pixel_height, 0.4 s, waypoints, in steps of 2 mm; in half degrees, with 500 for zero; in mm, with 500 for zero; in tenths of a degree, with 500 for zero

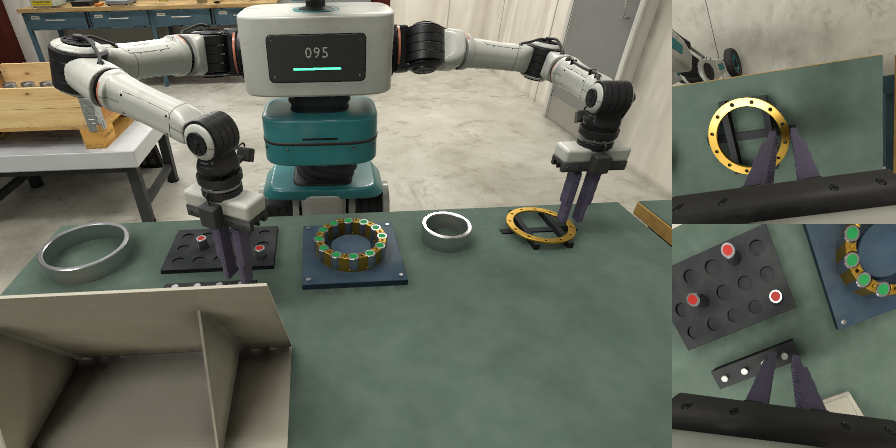R -184 490 597, 0 100 0, 89 0 -45, 26. L 505 507 797, 0 100 0, 100 0 5, 23. Base. Camera 1405, -1 55 84, 100 2 0

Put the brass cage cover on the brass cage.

R238276453500500500496 L569217447500500500500
